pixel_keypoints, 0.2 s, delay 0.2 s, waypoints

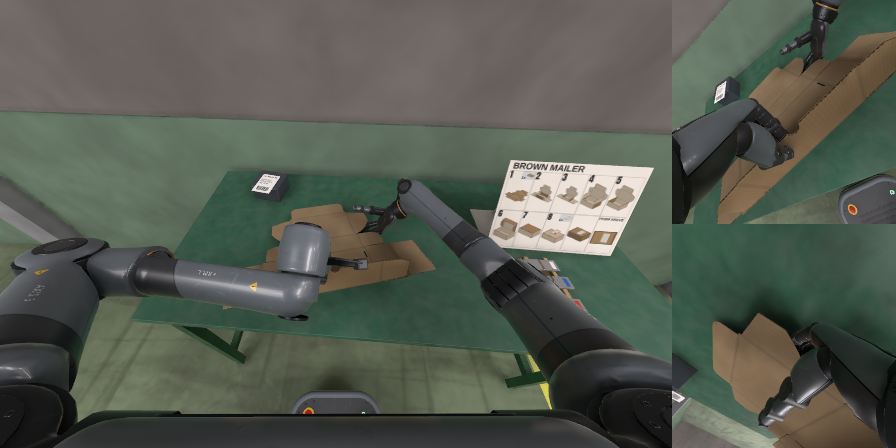R 79 -13 798, -99 4 15, 14 66 74, 96, tips 17 -13 122, 29 106 123, 6 107 125, -18 107 121. L -32 126 538, 1 79 61, 3 61 -79, 0, tips 18 -40 124, 24 -55 125, 6 -53 124, -13 -50 120. Base. Head 0 49. Camera 669, 0 -66 -75

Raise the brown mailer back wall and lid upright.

R555491501t500500500m500500500r500499500 L484531520487592509487580519t502479491i499516493m500503498r500502500 B500500500 E499500
